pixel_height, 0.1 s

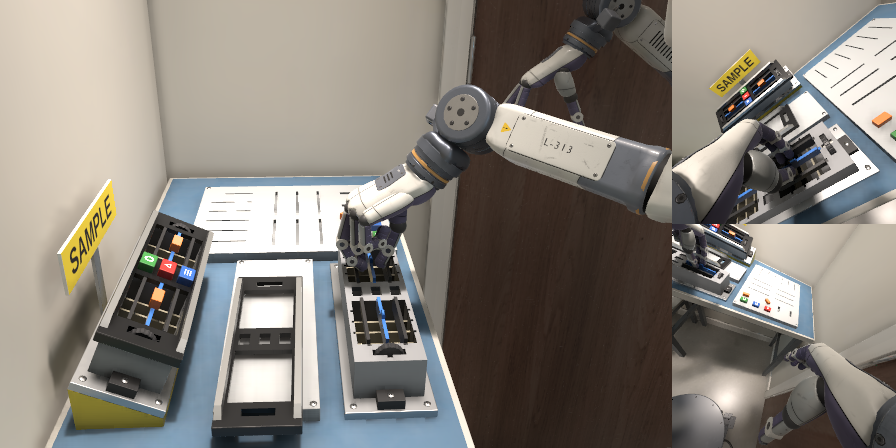R 361 333 1071, 9 98 -18, -97 13 20, 96, tips 15 -12 123, 21 106 124, 4 106 125, -13 107 122, -28 104 102. L 51 412 748, -4 100 1, 100 4 7, 10, tips 15 -35 125, 24 -60 126, 7 -60 125, -10 -40 66, -21 -39 59. Base. Camera 470, 0 44 90, 100 -1 0

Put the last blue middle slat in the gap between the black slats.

R543127138 L367247076500500500526t499519500i500486500m500481502r500500500l500500500 B500500500
